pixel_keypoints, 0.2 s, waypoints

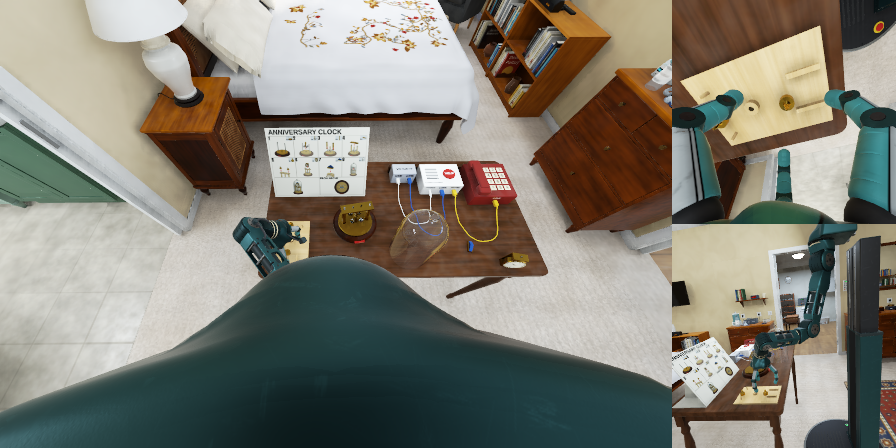R -196 85 861, 0 46 89, -74 60 -31, 105, tips 0 -61 152, 52 30 152, -52 30 153. Base. Head -3 62. Camera 877, 0 -46 -89

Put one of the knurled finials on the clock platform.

R441513501460519499436547502t500500500i500500500m500500500 B500500500
